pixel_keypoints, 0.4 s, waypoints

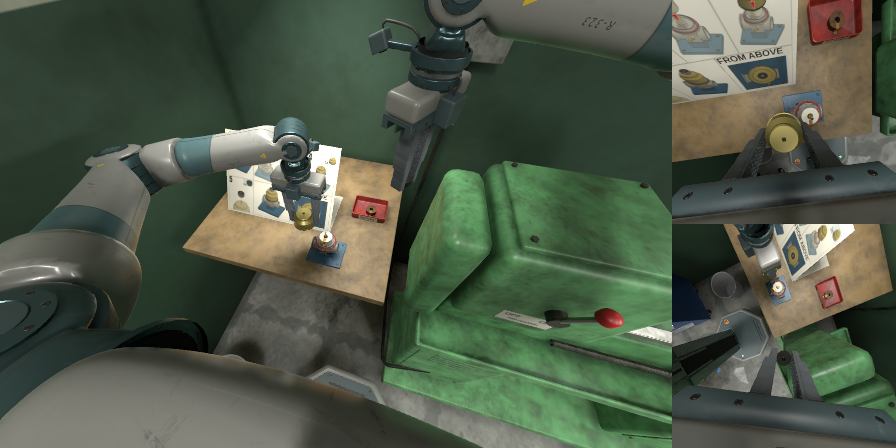R 125 -84 440, 0 61 79, 73 -54 41, 25. L -93 -17 703, 0 61 79, 96 23 -17, 63. Base. Head 18 52. Camera 1558, 0 -61 -79

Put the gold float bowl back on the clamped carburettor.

R585336500561438504573423496 L487464527500509525477500522 B500500500
